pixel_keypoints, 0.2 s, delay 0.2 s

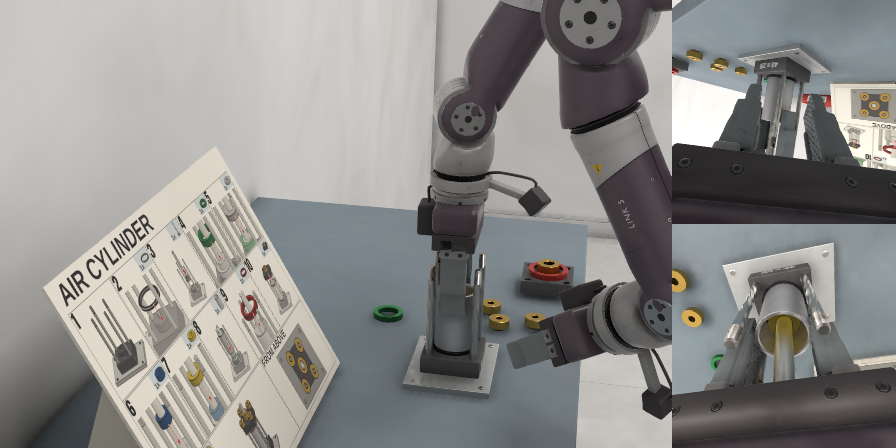R 140 84 1315, -1 94 35, -22 34 -91, 46. L 218 133 1207, -44 29 85, -85 18 -50, 42. Base. Camera 633, 1 -94 -35

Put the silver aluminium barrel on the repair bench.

R624414490622547487616575493 L771647500
